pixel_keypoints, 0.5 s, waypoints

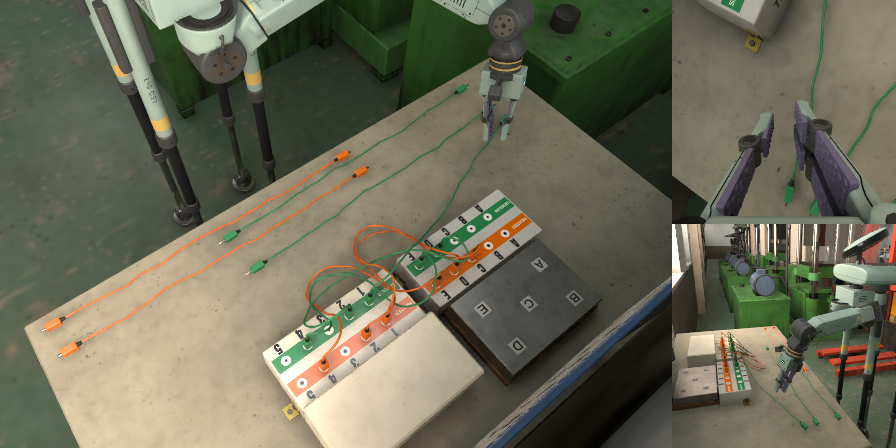R 357 -207 1186, 8 76 64, -89 -23 38, 21. Base. Camera 1009, 1 -52 -86

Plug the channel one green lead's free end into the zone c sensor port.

R683269541680322567665311563
